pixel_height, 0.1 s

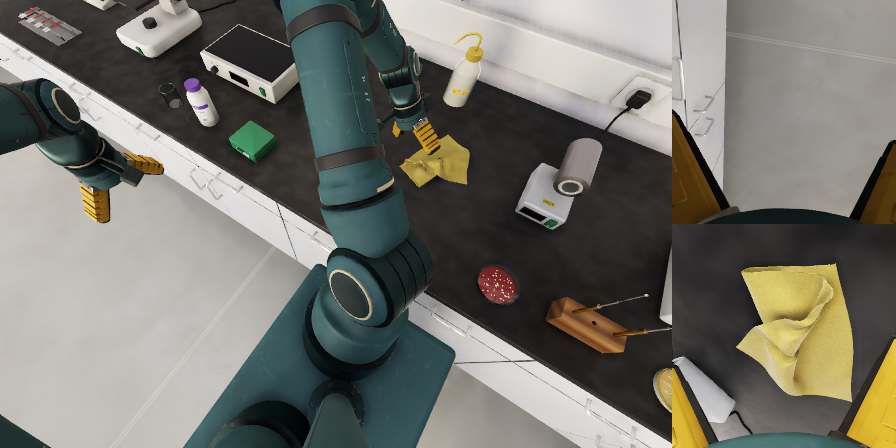R 206 577 513, 38 89 -23, -46 40 79, 87. L -386 470 296, 0 100 0, -55 0 -83, 87. Camera 673, 0 90 44, 100 0 0

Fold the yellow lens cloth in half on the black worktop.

R421140125513497523500 L131192203500500500501
